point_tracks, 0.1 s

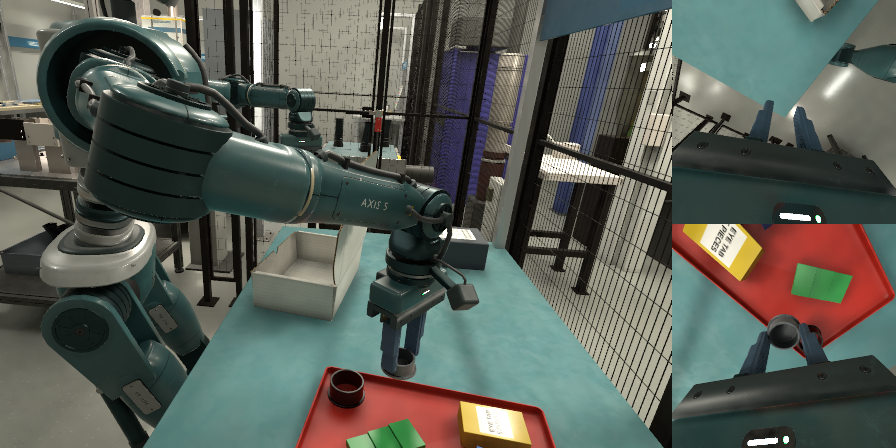R 90 179 555, -5 94 34, -71 20 -68, 42. L -100 -125 1114, -4 94 34, -96 5 -27, 30. Base. Camera 442, 5 -94 -34
0: (410.1, 274.6, 0.514)
1: (412.9, 343.3, 0.576)
2: (386.1, 362.1, 0.534)
10: (299.5, 133.9, 1.073)
11: (290.1, 178.0, 1.107)
12: (307.7, 177.6, 1.120)
base: (0.000, 0.000, 0.000)

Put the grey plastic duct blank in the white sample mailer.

0: (370.4, 258.4, 0.526)
1: (373.5, 328.1, 0.585)
2: (352.4, 343.9, 0.548)
10: (299.4, 133.9, 1.073)
11: (290.0, 178.0, 1.107)
12: (307.6, 177.6, 1.120)
